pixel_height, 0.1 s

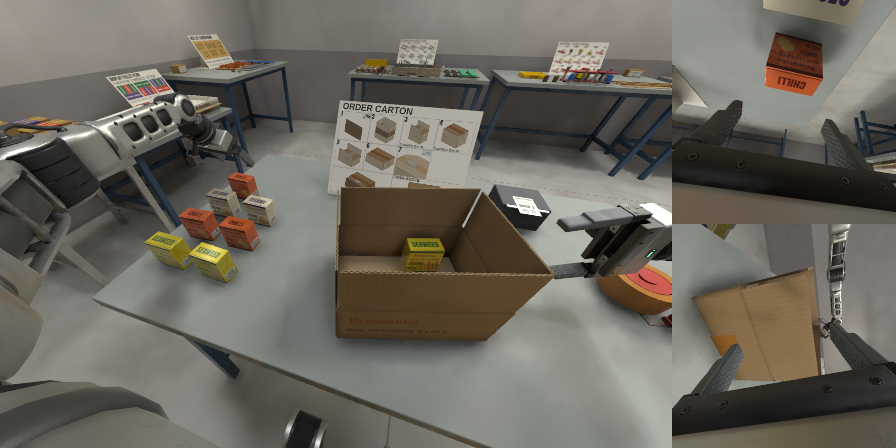R 351 273 238, -97 24 2, -24 -97 0, 110. L -309 314 645, 21 82 53, -93 0 36, 100. Base. Head 18 42. Camera 451, 0 67 74, 100 0 0

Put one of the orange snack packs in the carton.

R554250178 L237166113500500500497 B500500500
